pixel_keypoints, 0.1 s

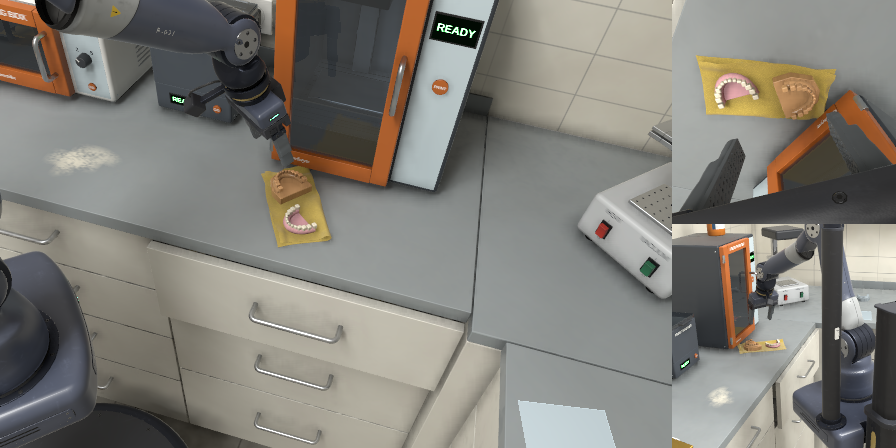R -108 -134 898, 16 52 84, -62 -61 50, 76. Camera 700, 11 -70 -71

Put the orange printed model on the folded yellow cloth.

done
